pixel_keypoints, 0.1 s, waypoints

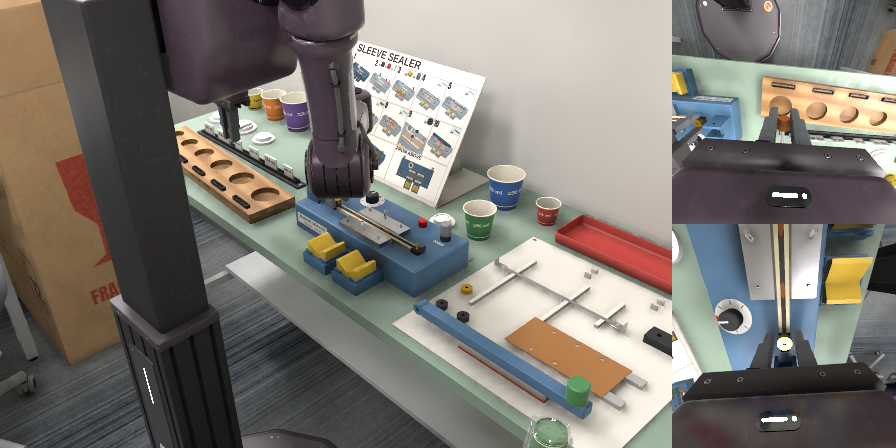R 3 -54 1427, 5 85 52, -73 39 -56, 29. L -223 -191 1465, 6 85 52, -64 -37 68, 17. Base. Camera 779, -6 -85 -52

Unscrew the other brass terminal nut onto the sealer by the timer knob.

R495382499511459490487462509 L387284500393364496398367504 B500500500
